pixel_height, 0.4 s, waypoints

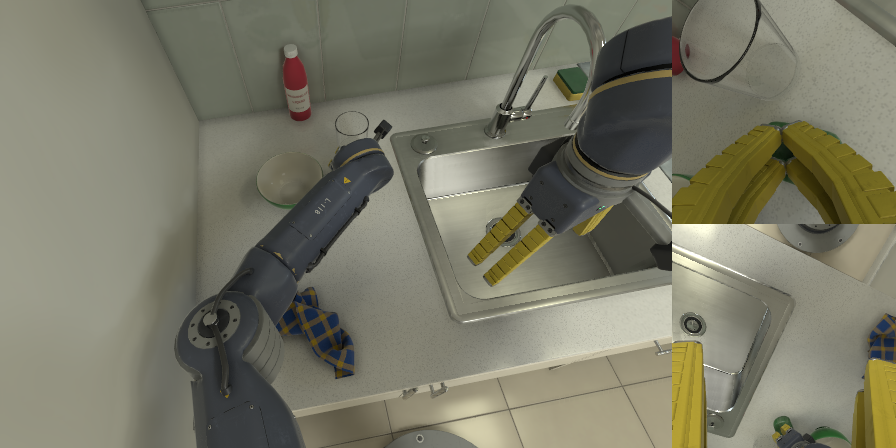R 224 423 212, 0 100 0, -89 0 -46, 110. L 5 672 549, -9 76 64, 86 38 -34, 0. Camera 719, -3 86 51, 100 4 0

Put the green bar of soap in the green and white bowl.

R527245296 L361178040490500499500
